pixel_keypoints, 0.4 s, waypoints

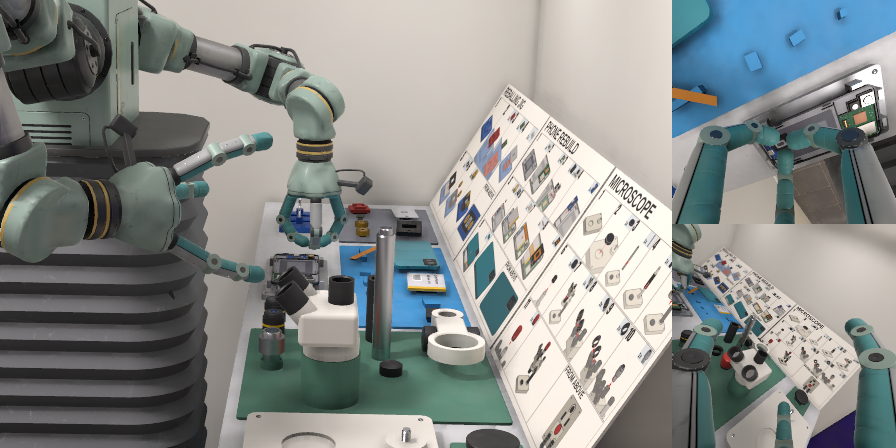R -108 -24 1212, 80 -6 60, 60 19 -78, 142, tips 0 -82 147, 71 41 147, -71 41 147. L -38 39 1855, -2 97 25, 10 25 -96, 12, tips 0 12 131, 14 -6 133, -14 -6 132. Base. Camera 1313, 3 -97 -25

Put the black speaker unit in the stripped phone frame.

R300474500 L448432513447538516447534509t500500501i488500493m512500493 B500499500
